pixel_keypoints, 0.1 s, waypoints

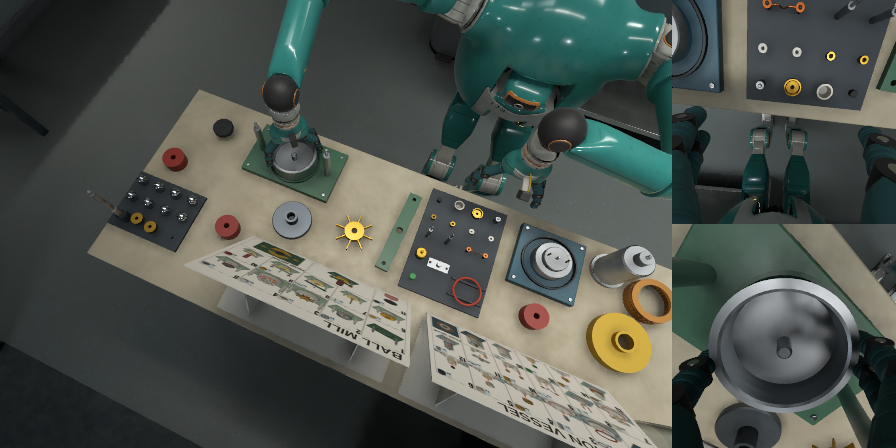R -109 -181 981, 1 34 94, 93 -34 12, 112, tips 0 -65 146, 12 65 147, -12 64 147. L 378 -78 856, 0 34 94, -94 -32 11, 126, tips 0 75 145, 12 -74 147, -12 -74 147. Base. Camera 917, 0 -34 -94

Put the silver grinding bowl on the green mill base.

R452354501436406501479383500t500527502i500478502m500480502 L691408499 B500500500
